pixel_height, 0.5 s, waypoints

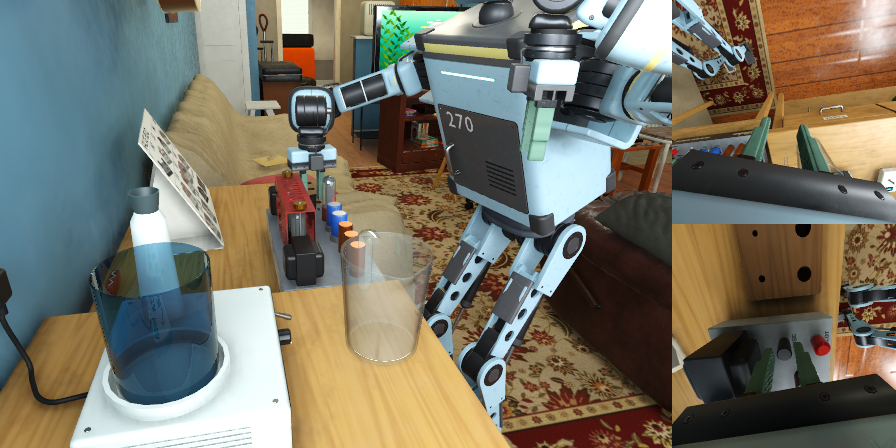R -56 398 1082, 0 100 0, 94 0 34, 28. L 283 163 648, 0 100 0, -15 0 -99, 38. Base. Camera 496, 0 40 92, 100 -1 0

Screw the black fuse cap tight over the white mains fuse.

R311194098500451500499 L531147333 B500500500
